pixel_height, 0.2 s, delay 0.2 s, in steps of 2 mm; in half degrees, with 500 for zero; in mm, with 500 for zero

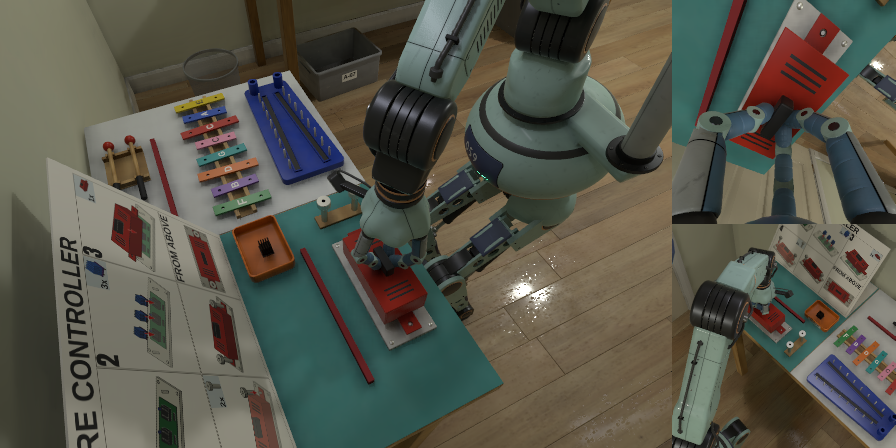R 70 535 332, 0 100 0, 89 0 46, 8, tips 0 -20 146, 5 4 145, -8 4 144. Camera 1420, -1 81 59, 100 1 0

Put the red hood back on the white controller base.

R387258439500500500492t500518491i495486493m502489496
